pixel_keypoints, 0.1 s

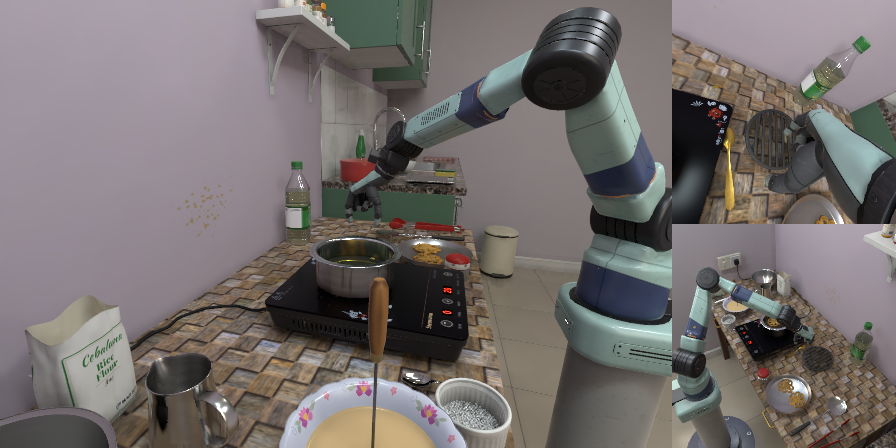R 74 -11 918, 1 98 19, -78 -11 62, 47, tips 15 4 124, 15 90 125, 6 43 74, -10 41 66, -21 39 60. Camera 380, 0 -96 -27

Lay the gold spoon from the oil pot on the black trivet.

R531430495540499491523495494t500502497i500495493m500500501r500499500l501500500
